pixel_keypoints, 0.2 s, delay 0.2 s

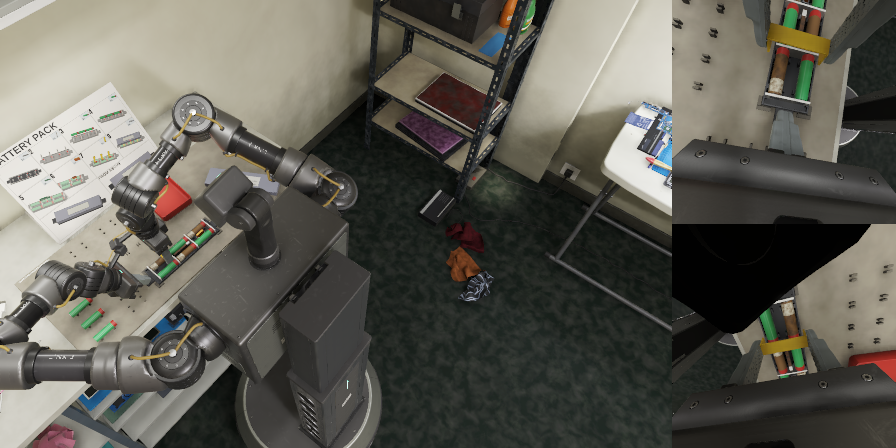R -495 81 1425, 0 54 84, -77 -53 34, 60. L -540 159 1429, 34 11 93, 77 54 -34, 0. Base. Camera 2172, 0 -54 -84

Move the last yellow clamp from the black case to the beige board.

R325462532344508531329488529 L272573476311584473298566483 B500500500
